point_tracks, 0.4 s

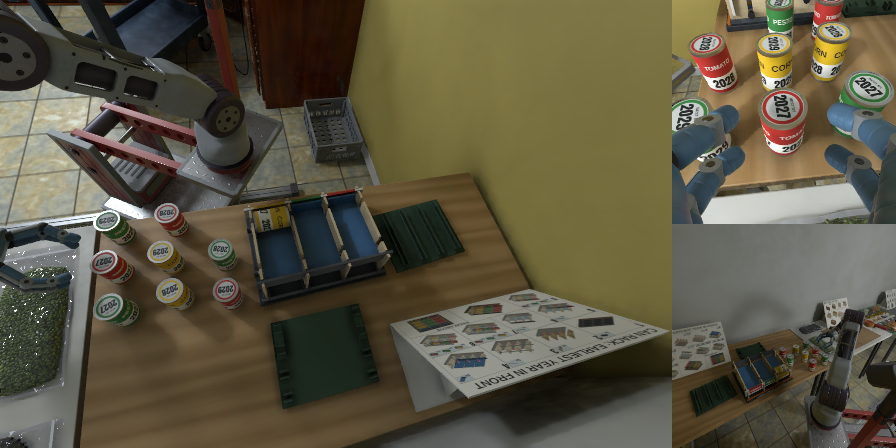R -552 74 618, 74 19 64, 16 89 -44, 66, tips 19 -41 146, 18 41 146, -18 41 146, -18 -41 146. Base. Camera 1561, 12 -46 -88
0: (-22.5, 251.9, 0.541)
1: (70.4, 240.2, 0.637)
2: (60.7, 279.4, 0.599)
3: (0.019, -0.041, 0.146)
4: (0.018, 0.041, 0.146)
5: (-0.018, 0.041, 0.146)
6: (-0.018, -0.041, 0.146)
base: (0.000, 0.000, 0.000)

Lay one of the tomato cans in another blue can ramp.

0: (-13.4, 253.9, 0.552)
1: (76.6, 242.0, 0.648)
2: (67.3, 280.9, 0.610)
